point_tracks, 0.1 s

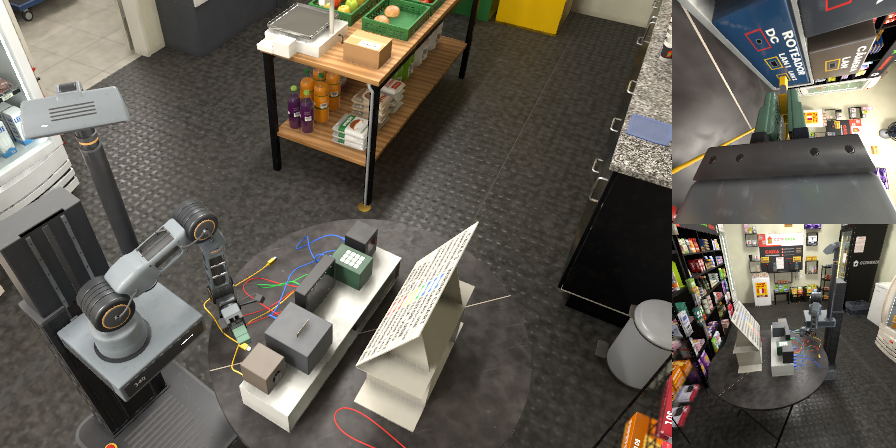R -280 354 1682, 48 74 -47, 0 -54 -84, 12. Base. Camera 1535, 1 -70 -72
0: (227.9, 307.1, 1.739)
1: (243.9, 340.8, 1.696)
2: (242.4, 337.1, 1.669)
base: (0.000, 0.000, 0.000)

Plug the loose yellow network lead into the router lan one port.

0: (232.1, 316.2, 1.740)
1: (246.7, 349.2, 1.684)
2: (246.0, 346.4, 1.668)
